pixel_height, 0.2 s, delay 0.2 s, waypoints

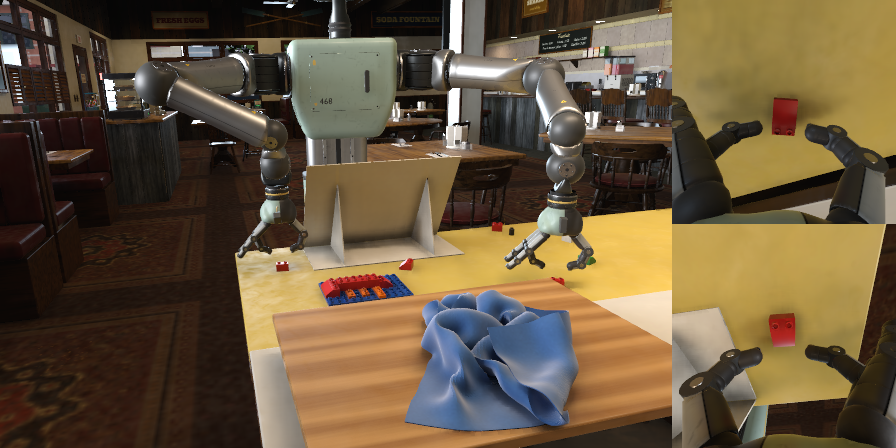R -157 409 1237, 0 100 0, -99 0 -16, 45, tips 0 -32 129, 23 102 129, 0 30 131, -23 101 131. L 488 413 1070, 0 100 0, 96 0 -28, 44, tips 0 31 129, 23 -103 129, 0 -30 131, -23 -100 131. Base. Camera 450, -1 26 97, 100 3 0

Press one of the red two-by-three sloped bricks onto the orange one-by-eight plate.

R280257028500500500501t500500500i500500500m500501500r500502498 L555268037500501500501t500500500i500501500m500500500r500497497 B500500500
